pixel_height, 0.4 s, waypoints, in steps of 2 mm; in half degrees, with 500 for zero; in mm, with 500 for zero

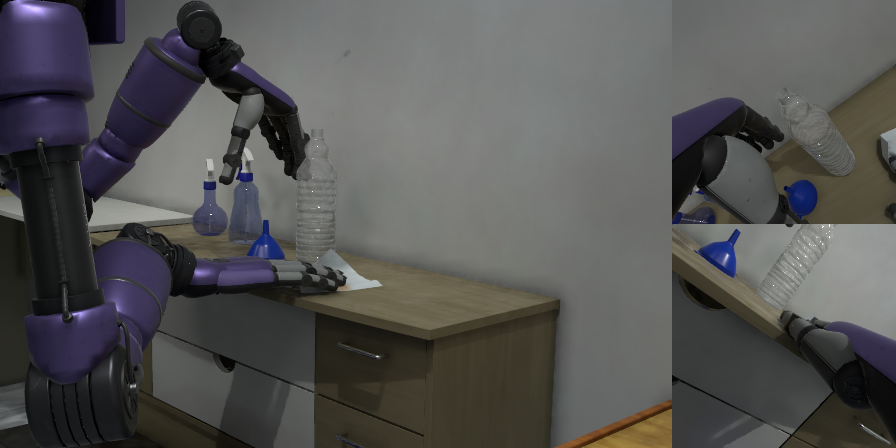R -128 474 1690, 39 89 26, 74 -47 49, 53, tips 100 181 130, 47 251 169, 8 269 178, -30 253 170, -70 215 149. L -145 171 1920, 0 100 0, -75 0 -66, 168, tips 26 18 216, 37 -182 218, 7 -183 219, -22 -184 213, -49 -181 180. Camera 1123, 0 14 99, 100 -2 0

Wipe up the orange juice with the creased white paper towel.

R250345323498499502497t497501500i499499502m500498503r500499501l500501501 L265171476500500500500
